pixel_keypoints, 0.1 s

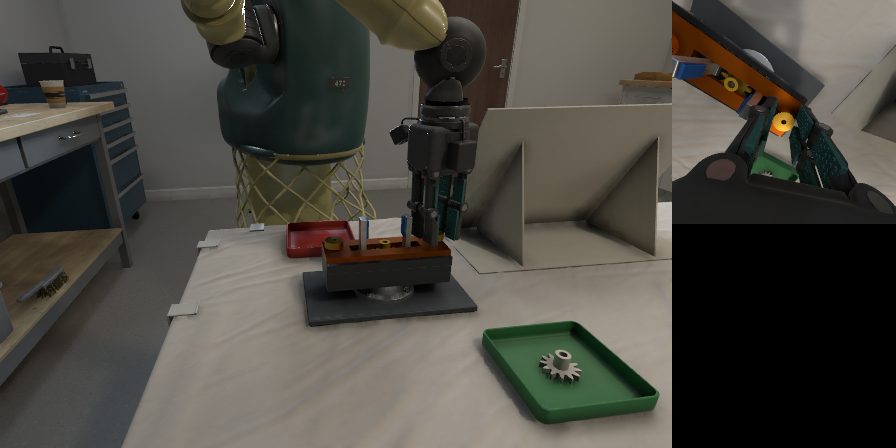R 146 3 593, 2 93 37, 89 -18 41, 28. Base. Camera 334, -1 -93 -37

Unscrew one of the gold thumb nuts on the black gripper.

R604379498582502515613501483 B500500500
